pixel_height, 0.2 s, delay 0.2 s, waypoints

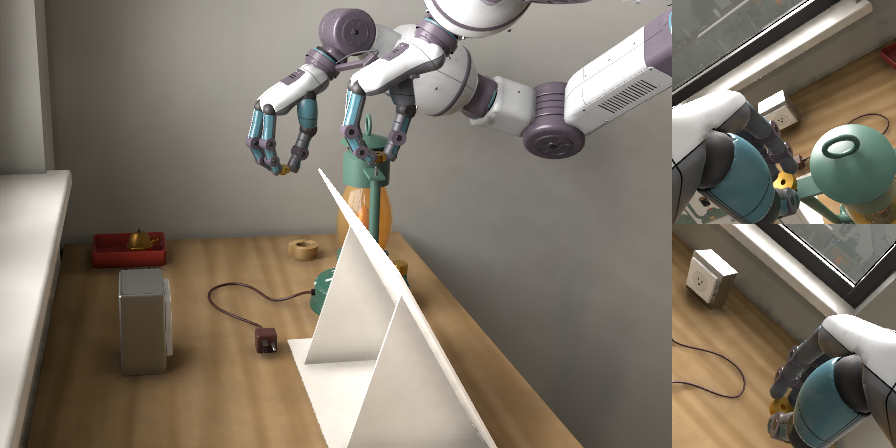R -79 395 1578, -4 100 -2, -90 -5 -44, 15, tips 22 39 153, 34 74 155, 9 75 154. L 73 318 1364, 0 100 0, 94 0 35, 15, tips 21 -40 153, 34 -75 154, 9 -76 154. Base. Camera 598, 1 30 95, 100 -3 0

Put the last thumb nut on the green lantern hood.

R282161203500500500486t501524492i498487495m499489495 L378154271500500500485t501477492i498511496m499513495 B501500500
